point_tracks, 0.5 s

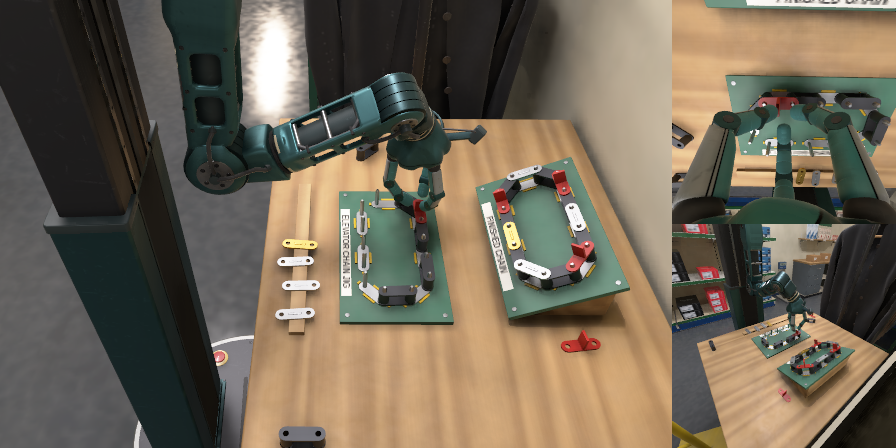R 139 -46 999, 10 70 70, -48 65 -58, 18, tips 0 -18 152, 15 9 153, -15 8 152. Base. Camera 752, 1 -71 -70
0: (417.4, 138.6, 0.915)
1: (422.0, 188.9, 1.010)
2: (412.9, 203.1, 0.988)
3: (0.000, -0.018, 0.152)
4: (0.015, 0.009, 0.153)
5: (-0.015, 0.008, 0.152)
base: (0.000, 0.000, 0.000)

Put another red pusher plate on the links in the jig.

0: (443.8, 174.8, 0.847)
1: (444.5, 224.4, 0.943)
2: (433.4, 239.8, 0.922)
3: (0.000, -0.017, 0.153)
4: (0.016, 0.009, 0.152)
